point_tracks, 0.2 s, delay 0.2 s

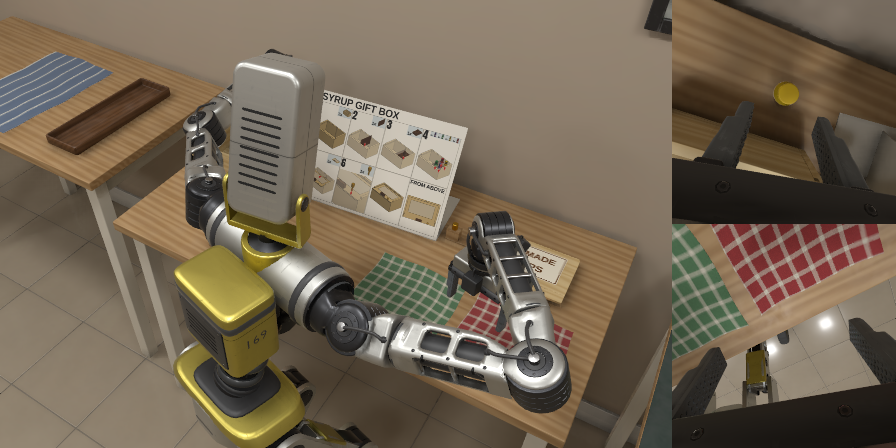R 275 164 1247, 1 74 67, 68 49 -55, 110. L -127 -325 1852, 15 47 87, 91 27 -30, 53. Base. Camera 1150, 0 -74 -67
0: (484.3, 263.7, 1.167)
1: (449.3, 288.3, 1.283)
2: (502.2, 325.4, 1.212)
10: (282.5, 84.4, 1.747)
11: (302.8, 114.4, 1.841)
12: (280.3, 108.9, 1.863)
base: (0.000, 0.000, 0.000)

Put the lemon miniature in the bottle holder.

0: (484.2, 263.6, 1.167)
1: (449.2, 288.2, 1.283)
2: (502.0, 325.3, 1.212)
10: (286.5, 87.4, 1.761)
11: (305.6, 115.7, 1.858)
12: (283.5, 111.3, 1.876)
